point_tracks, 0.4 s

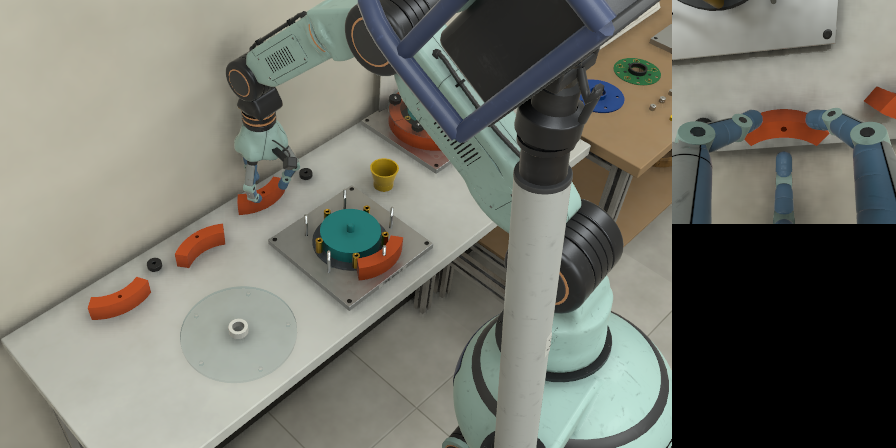R -134 -74 1504, 0 70 72, -99 10 -10, 49, tips 0 -32 147, 28 16 146, -28 16 146. Base. Camera 1932, 1 -69 -72
0: (259.6, 133.8, 1.418)
1: (282.1, 181.7, 1.507)
2: (245.3, 185.2, 1.500)
3: (0.000, -0.032, 0.147)
4: (0.028, 0.016, 0.146)
5: (-0.028, 0.016, 0.146)
base: (0.000, 0.000, 0.000)

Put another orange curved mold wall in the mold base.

0: (259.3, 139.9, 1.429)
1: (281.7, 187.1, 1.519)
2: (245.2, 190.6, 1.512)
3: (0.000, -0.032, 0.146)
